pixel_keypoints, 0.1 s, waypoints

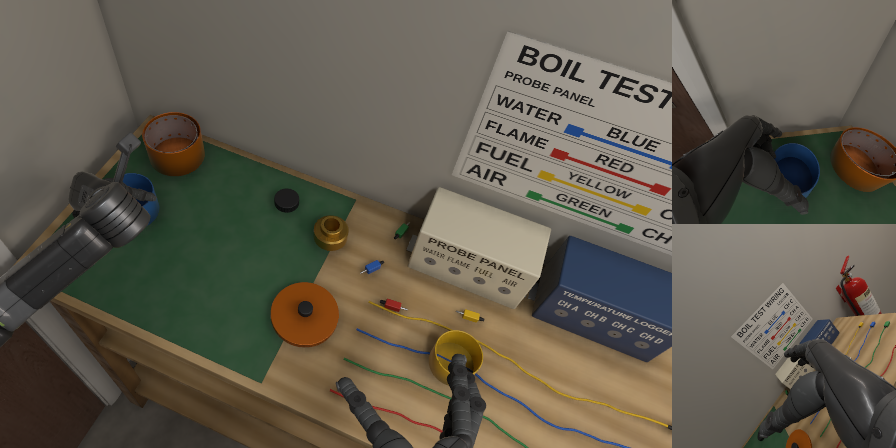R 68 153 543, -23 -70 68, 97 -12 20, 96, tips 15 -12 123, 21 106 124, 4 106 125, -13 107 122, -28 104 102. L -385 -63 971, 10 -4 99, 96 26 -9, 70, tips 15 12 123, 15 -103 125, 6 -43 74, -10 -41 66, -22 -39 59. Base. Camera 887, 7 -56 -82

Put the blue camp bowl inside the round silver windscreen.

R611889501511744500621714501i500500500m500500500r500500500 L250445521311458518262437519t500500501i500497498m500500500r500500500l501500500 B500500500
